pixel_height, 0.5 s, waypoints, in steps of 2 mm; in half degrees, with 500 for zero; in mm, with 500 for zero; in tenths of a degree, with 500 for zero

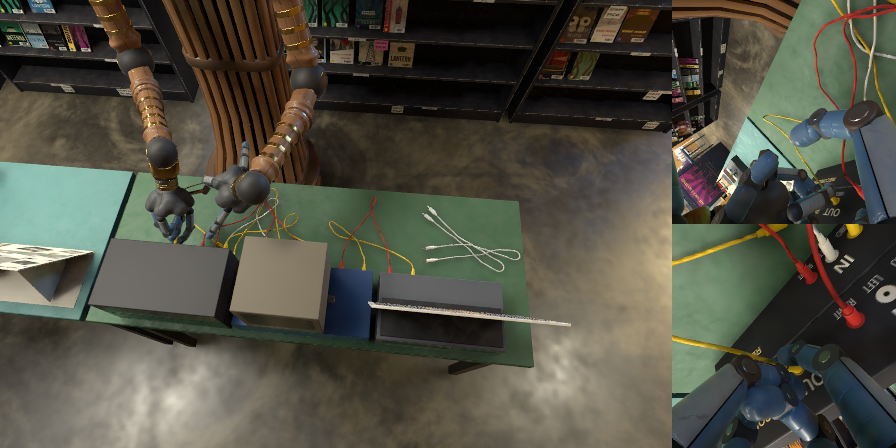R -521 1131 470, -10 82 -56, -13 -57 -81, 0, tips 0 16 153, 10 -6 178, 0 -24 111, -10 -6 178. L -358 1053 596, -48 77 42, 80 58 -13, 26, tips 0 22 162, 146 0 158, 0 -23 163, -145 0 159. Base. Camera 2061, -2 91 41, 100 3 0

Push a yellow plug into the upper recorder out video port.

R174240466499500500500t500503496i486511492m500499502r514512491 L226189504500500500501t500500500i500500500m500500500r498500498 B500500500
